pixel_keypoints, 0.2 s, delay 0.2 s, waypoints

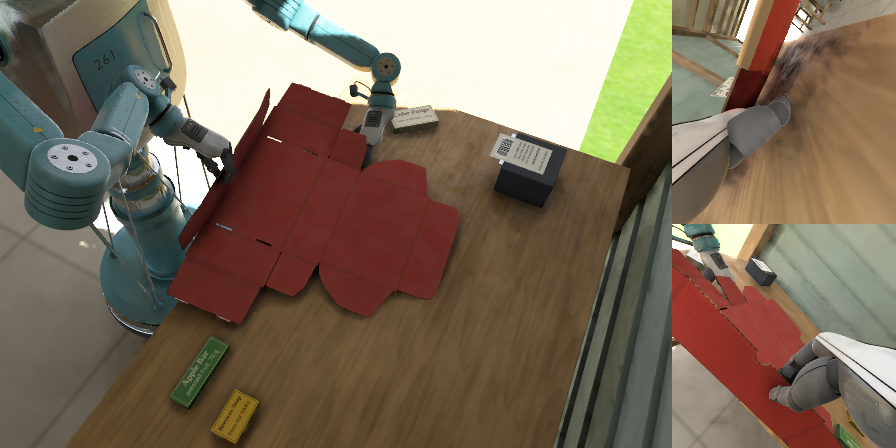R -224 -98 1043, 11 60 79, 93 21 -29, 0, tips 15 40 124, 21 53 126, 4 53 125. L 86 -130 1245, 14 79 59, 37 -59 71, 44, tips 64 -89 69, 27 -144 97, 4 -153 103. Base. Camera 1689, 0 -58 -81

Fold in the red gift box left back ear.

R366368520381433518392436516t501512496i499491496m500497498 L530346500539406498531425502t500500500i500500500m500500500 B500500500
